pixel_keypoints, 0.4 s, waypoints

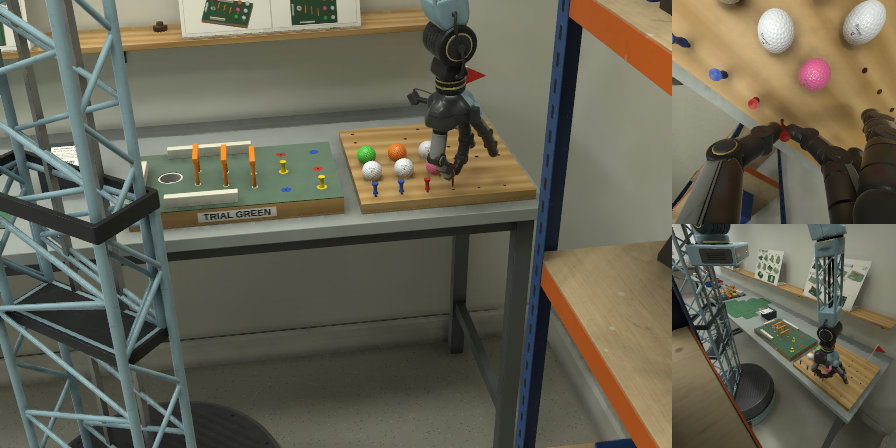R 242 -118 1760, 9 83 55, 68 -46 58, 2, tips 0 -14 176, 30 106 171, 0 12 178, -30 104 172. Base. Camera 832, -3 -87 -50

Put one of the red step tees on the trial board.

R580298496580380497585375496t500508497i500490505m500486494r500492504 B500500500
